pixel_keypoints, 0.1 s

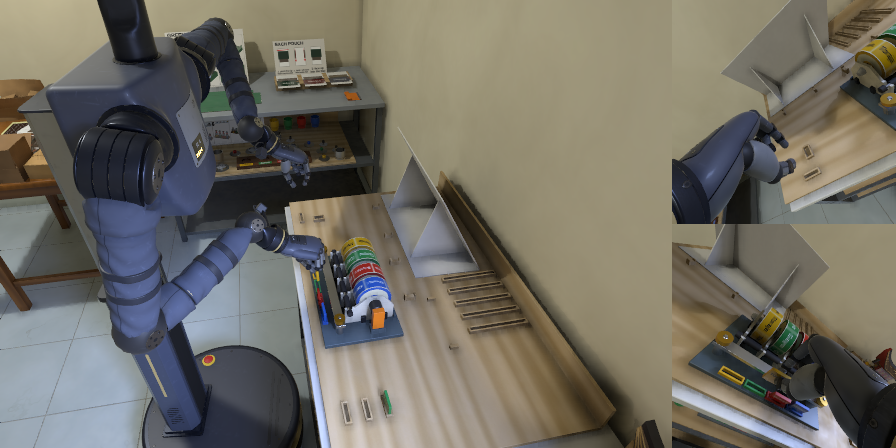R -53 114 1114, 23 74 63, 96 -28 -1, 0, tips 15 40 124, 16 55 125, 6 45 62, -10 43 56, -22 42 51. L -114 -127 1317, 10 77 63, -98 19 -8, 9, tips 15 -30 124, 15 -64 126, 6 -44 74, -10 -40 66, -22 -39 60. Base. Camera 891, -1 -79 -62

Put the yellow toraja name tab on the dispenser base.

R464502530471552529481548529t503512496i502488496m500500500r500500500l500500500 L456386500459438500466436500t500500500i500500500m500500500r500500500l500500500 B500500500
